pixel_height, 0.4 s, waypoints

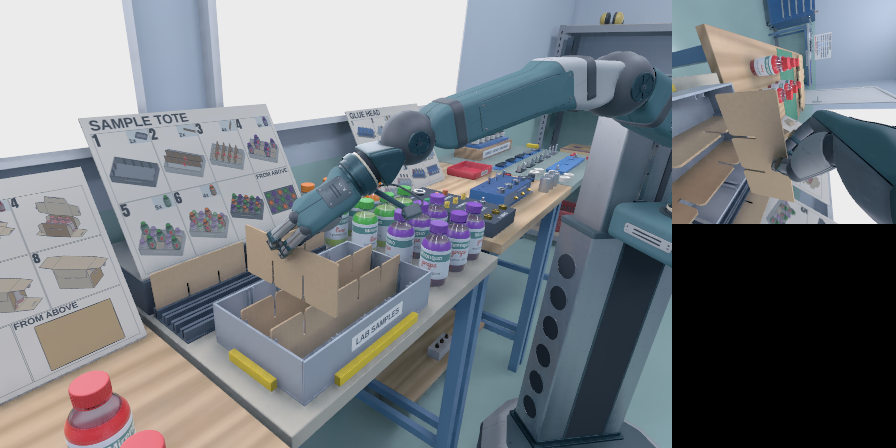R -66 262 553, -56 76 33, -57 -7 -82, 0, tips 15 42 124, 20 53 125, 3 53 125. Base. Camera 412, 1 37 93, 100 -3 0

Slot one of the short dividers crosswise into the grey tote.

R286254141500500500501t503528486i500479489m502491495 B500500500
